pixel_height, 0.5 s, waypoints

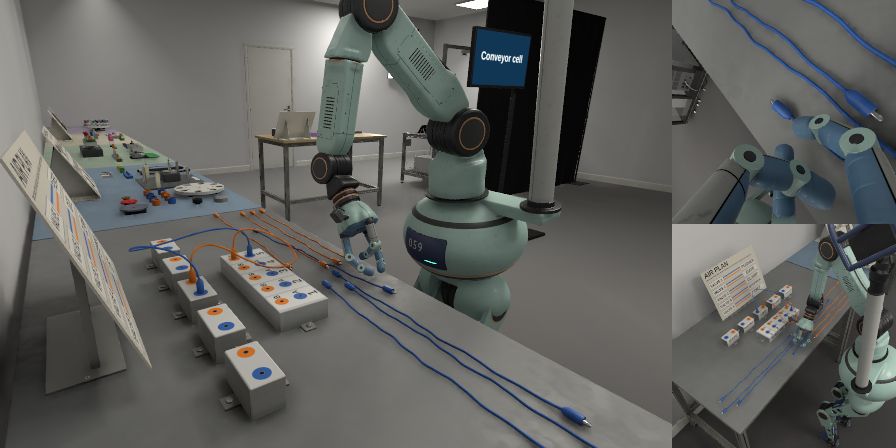R 91 344 800, 40 75 -52, -46 66 60, 26, tips 0 29 103, 15 8 147, -15 9 147. Base. Camera 390, 0 30 95, 100 -1 0

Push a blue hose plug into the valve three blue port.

R386273040500494500500t500500500i500500500m499499499 B500500500
